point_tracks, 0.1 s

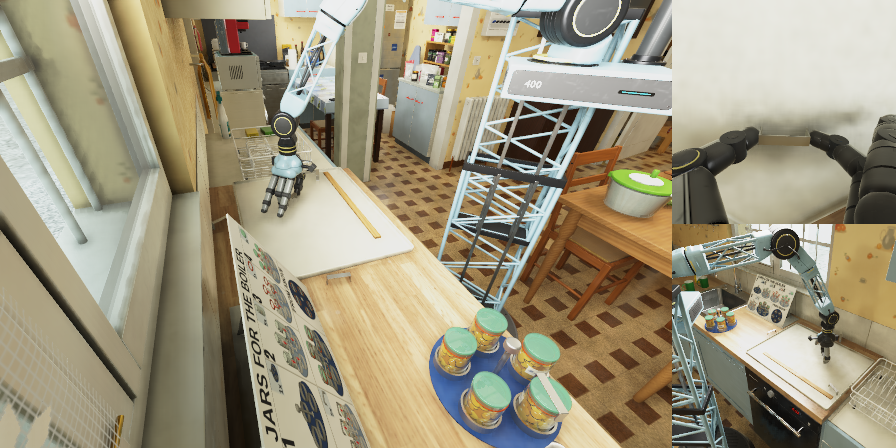R -165 -96 1110, -2 82 57, -40 52 -76, 61, tips 0 -43 166, 30 122 160, 0 41 168, -30 125 157. Camera 589, 2 -82 -57
0: (288.0, 167.1, 1.041)
1: (295.8, 192.3, 1.140)
2: (284.6, 202.2, 1.079)
3: (0.000, -0.043, 0.166)
4: (0.030, 0.122, 0.160)
5: (0.000, 0.041, 0.168)
6: (-0.030, 0.125, 0.157)

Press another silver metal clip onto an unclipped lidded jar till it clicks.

0: (288.0, 167.0, 1.041)
1: (294.6, 193.3, 1.134)
2: (285.8, 201.1, 1.085)
3: (0.000, -0.034, 0.168)
4: (0.030, 0.118, 0.163)
5: (0.000, 0.024, 0.167)
6: (-0.030, 0.118, 0.163)
